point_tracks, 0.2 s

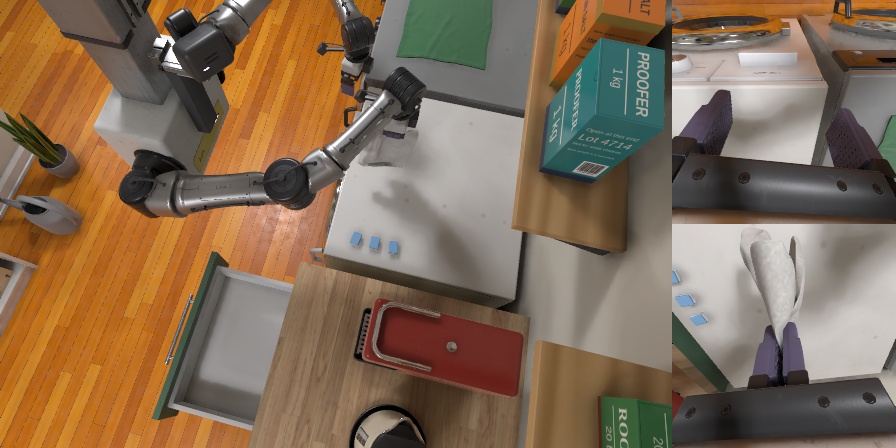R 151 -238 1102, 0 33 94, 24 -91 32, 4. L 58 -440 1285, 0 34 94, 42 -85 30, 94. Base. Camera 2036, 0 -33 -94
0: (399.8, 103.1, 0.989)
1: (392.4, 134.7, 1.098)
2: (394.3, 126.9, 1.106)
10: (355.9, 48.2, 1.172)
11: (361.8, 63.0, 1.303)
12: (346.3, 91.3, 1.268)
base: (0.000, 0.000, 0.000)

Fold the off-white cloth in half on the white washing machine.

0: (399.8, 103.0, 0.989)
1: (392.6, 134.1, 1.099)
2: (394.1, 127.5, 1.105)
